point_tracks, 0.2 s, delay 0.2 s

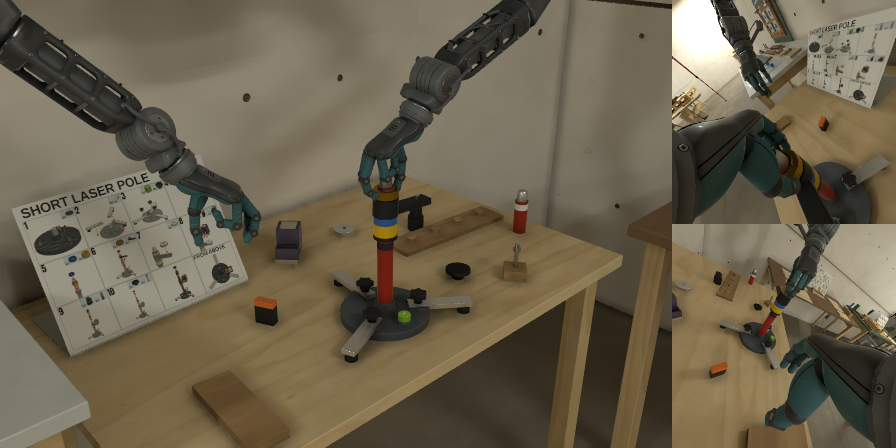R -193 21 1243, 2 91 42, 98 -10 16, 66, tips 15 6 124, 24 87 125, 7 87 125, -10 41 66. L 90 -68 1370, 3 91 42, 85 -24 47, 41, tips 16 -16 124, 24 -72 125, 6 -73 125, -10 -42 56. Base. Camera 805, -2 -91 -42
0: (216.1, 169.4, 1.192)
1: (196.8, 237.5, 1.236)
2: (247.5, 232.5, 1.250)
3: (0.015, 0.006, 0.124)
4: (0.024, 0.087, 0.125)
5: (0.007, 0.087, 0.125)
6: (-0.010, 0.041, 0.066)
10: (382.9, 126.2, 1.319)
11: (395.7, 183.7, 1.385)
12: (369.4, 190.9, 1.356)
13: (0.016, -0.016, 0.124)
14: (0.024, -0.072, 0.125)
15: (0.006, -0.073, 0.125)
16: (-0.010, -0.042, 0.056)
base: (0.000, 0.000, 0.000)

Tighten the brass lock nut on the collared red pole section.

0: (216.0, 169.3, 1.192)
1: (196.6, 237.4, 1.235)
2: (247.4, 232.5, 1.249)
4: (0.024, 0.088, 0.125)
5: (0.007, 0.088, 0.125)
10: (382.7, 126.7, 1.320)
11: (394.3, 186.3, 1.375)
12: (370.8, 188.9, 1.367)
13: (0.016, -0.037, 0.120)
14: (0.023, -0.063, 0.123)
15: (0.006, -0.062, 0.122)
